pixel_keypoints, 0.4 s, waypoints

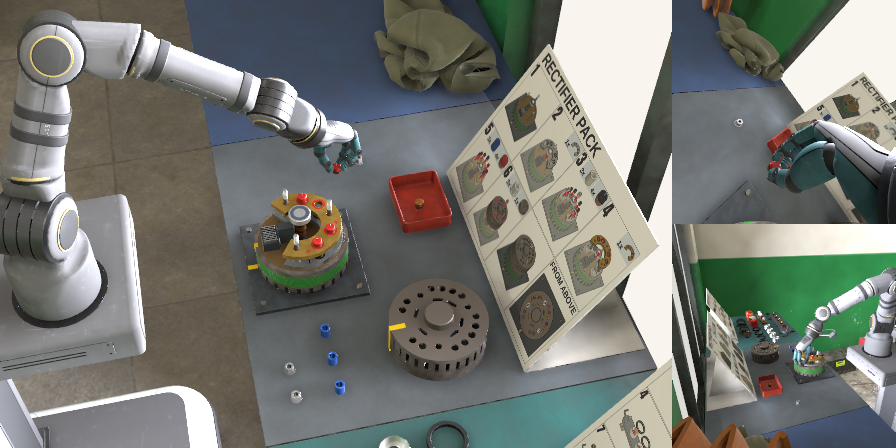R 0 -97 1612, 2 65 76, 90 -35 27, 8, tips 13 29 104, 20 50 105, 5 50 105. Base. Camera 1279, -2 -65 -76

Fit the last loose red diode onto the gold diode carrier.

R490337482487421484498415483t501508498i500496499m500498499
